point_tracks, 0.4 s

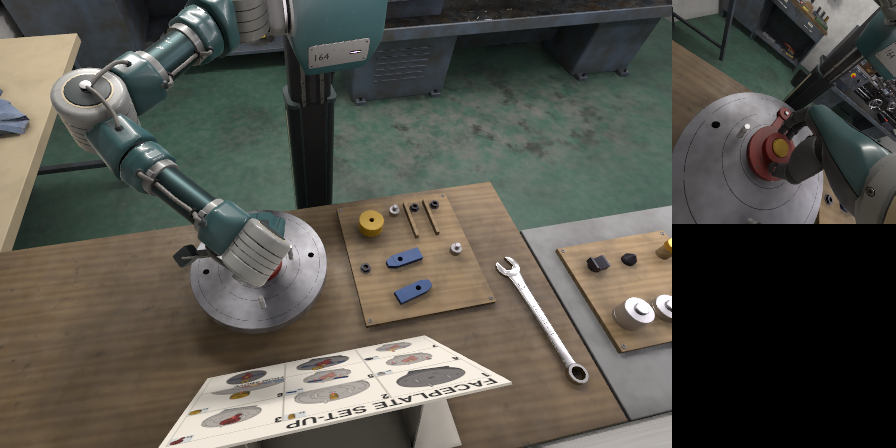R -150 57 738, -7 54 84, -14 -84 53, 43, tips 15 15 125, 23 74 125, 6 73 125, -10 43 56, -22 42 51. Base. Camera 734, 2 -58 -82
0: (249.4, 218.4, 0.637)
1: (257.6, 267.3, 0.721)
2: (256.5, 238.4, 0.754)
3: (0.015, 0.015, 0.125)
4: (0.023, 0.074, 0.125)
5: (0.006, 0.073, 0.125)
6: (-0.010, 0.043, 0.056)
7: (-0.022, 0.042, 0.051)
base: (0.000, 0.000, 0.000)

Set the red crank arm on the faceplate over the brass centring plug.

0: (249.4, 218.4, 0.636)
1: (257.7, 269.1, 0.719)
2: (256.3, 236.3, 0.756)
3: (0.015, 0.010, 0.125)
4: (0.023, 0.080, 0.125)
5: (0.006, 0.079, 0.126)
6: (-0.010, 0.044, 0.055)
7: (-0.021, 0.042, 0.051)
